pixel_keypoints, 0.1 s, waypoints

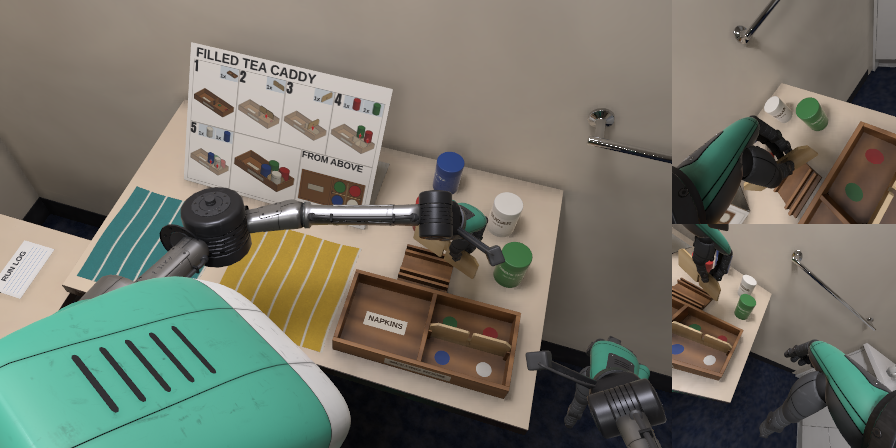R 363 236 900, 0 57 82, 51 -71 49, 96, tips 15 -12 123, 21 106 124, 4 106 125, -13 107 122, -28 104 102. L 225 50 1114, -2 60 80, -67 58 -45, 1, tips 15 -37 124, 23 -53 125, 6 -53 125, -10 -42 58, -22 -41 52. Base. Camera 1072, 0 -57 -82

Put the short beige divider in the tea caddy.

R775690499 L638486494621550496627543493t501494498i499503499m501502499r500500500l501501501
